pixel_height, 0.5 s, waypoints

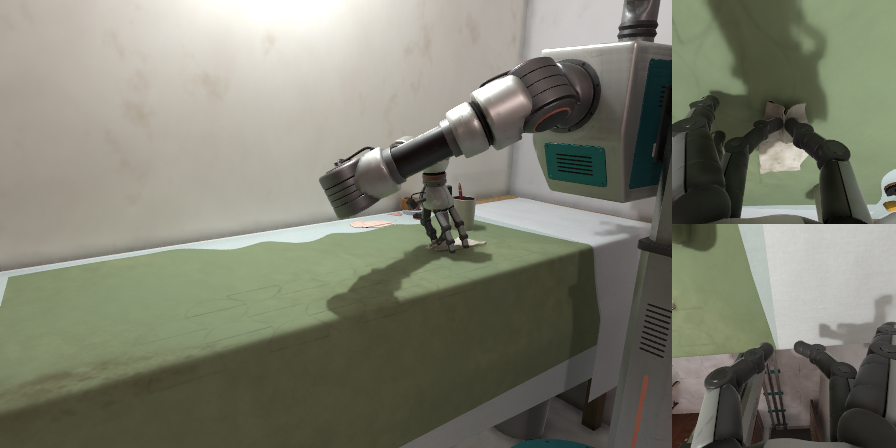R 667 186 1371, 0 100 0, 85 0 53, 23, tips 0 -21 145, 23 101 131, 0 19 147, -23 103 129. L 267 347 1197, 11 99 7, -52 0 85, 0, tips 0 10 146, 23 -78 145, 0 -8 147, -23 -79 145. Base. Camera 382, 0 25 97, 100 -1 0

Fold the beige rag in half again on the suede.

R564168196500500500501t500500500i500502499m500500500r500500501 L440230052491500515500t500485492i500500500m500522489r500501501 B500500500
